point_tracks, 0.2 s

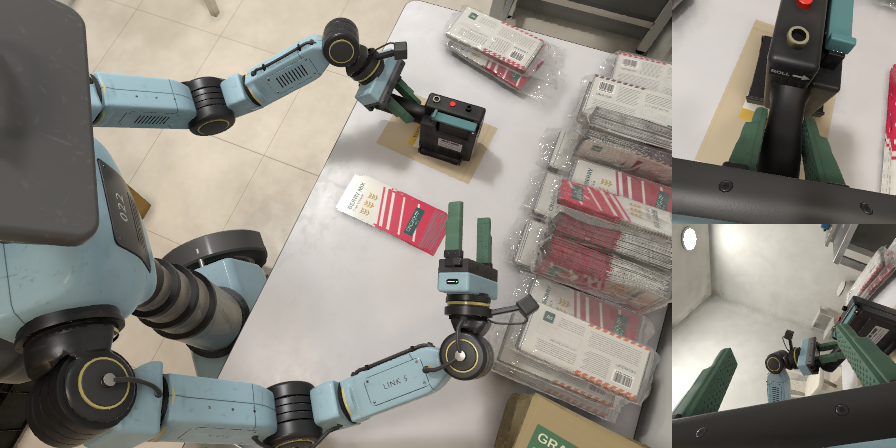R 209 -9 793, 8 -97 22, 61 22 76, 95. L 155 -238 1062, 70 48 53, -40 87 -27, 32. Camera 999, -10 -34 -93
0: (467.7, 294.6, 0.767)
1: (453.4, 208.1, 0.749)
2: (484.1, 225.0, 0.836)
10: (371.4, 71.6, 0.999)
11: (405.1, 118.8, 1.055)
12: (414.1, 98.4, 1.069)

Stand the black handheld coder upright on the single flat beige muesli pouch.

0: (456.6, 283.4, 0.781)
1: (446.7, 197.3, 0.764)
2: (473.9, 218.0, 0.854)
10: (372.3, 71.8, 0.998)
11: (403.3, 124.1, 1.052)
12: (416.9, 93.4, 1.072)
